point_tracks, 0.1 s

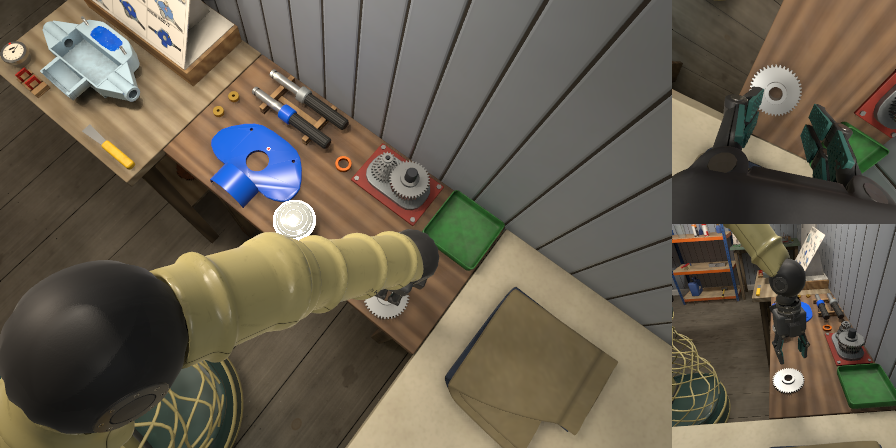R 122 120 910, 0 29 96, 41 -87 27, 61. Camera 1030, 0 -30 -95
0: (400.6, 268.7, 0.795)
1: (385.3, 297.2, 0.899)
2: (399.6, 262.2, 0.921)

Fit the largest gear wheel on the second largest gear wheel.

0: (395.8, 280.0, 0.834)
1: (381.5, 306.4, 0.937)
2: (395.3, 272.7, 0.959)
